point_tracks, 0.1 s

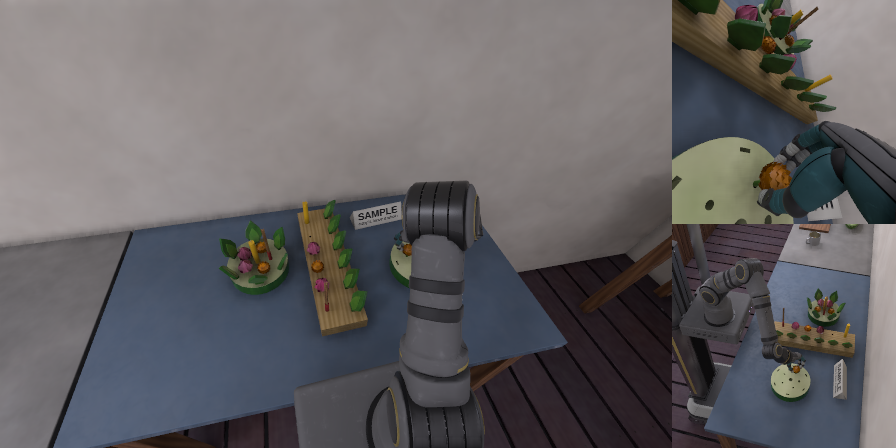R 209 74 838, 8 51 86, -89 -35 29, 28, tips 13 17 105, 18 57 105, 3 59 105. Base. Camera 743, 0 -68 -74
0: (413.2, 227.9, 0.735)
1: (414.9, 251.5, 0.831)
2: (399.0, 245.3, 0.845)
3: (0.013, 0.017, 0.105)
4: (0.018, 0.057, 0.105)
5: (0.003, 0.059, 0.105)
base: (0.000, 0.000, 0.000)

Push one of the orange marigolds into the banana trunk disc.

0: (412.8, 229.9, 0.739)
1: (412.0, 252.2, 0.837)
2: (401.1, 247.9, 0.847)
3: (0.014, 0.029, 0.103)
4: (0.017, 0.049, 0.103)
5: (0.004, 0.055, 0.105)
